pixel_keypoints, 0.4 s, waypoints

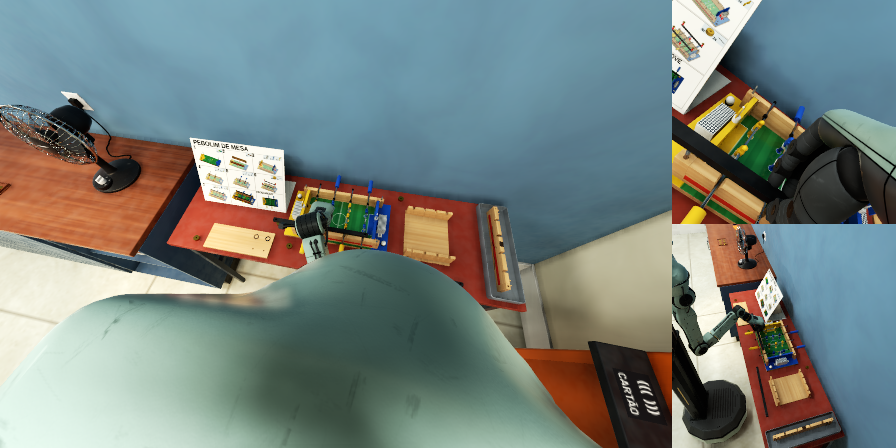R -66 3 885, 0 47 88, 20 -86 46, 11, tips 18 37 149, 30 67 150, 8 67 150, -13 52 67. Base. Head 20 62. Camera 945, 0 -47 -88

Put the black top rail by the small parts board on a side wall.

R496479527497505527497499520t502513497i499493498m499495498r500500500 B500500500
